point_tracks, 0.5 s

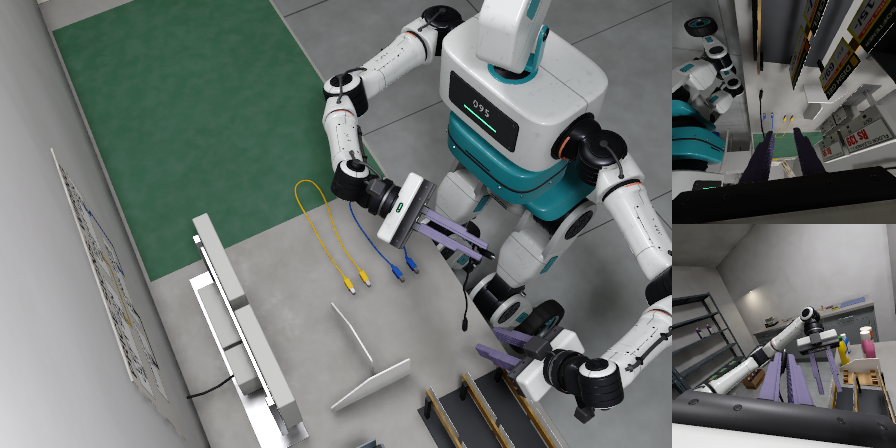R 246 44 1266, 85 47 -23, -46 88 9, 11. L 288 219 1354, -46 -10 88, -73 61 -31, 36. Base. Camera 1522, -8 -53 -85
0: (416.4, 215.6, 1.293)
1: (481.6, 240.6, 1.265)
2: (473.1, 256.1, 1.267)
10: (536.5, 358.9, 1.248)
11: (480.9, 351.6, 1.345)
12: (501.0, 331.8, 1.362)
base: (0.000, 0.000, 0.000)

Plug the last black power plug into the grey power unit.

0: (416.4, 197.0, 1.242)
1: (482.7, 225.4, 1.214)
2: (476.9, 236.0, 1.216)
10: (536.2, 358.2, 1.249)
11: (480.7, 351.0, 1.347)
12: (500.7, 331.2, 1.364)
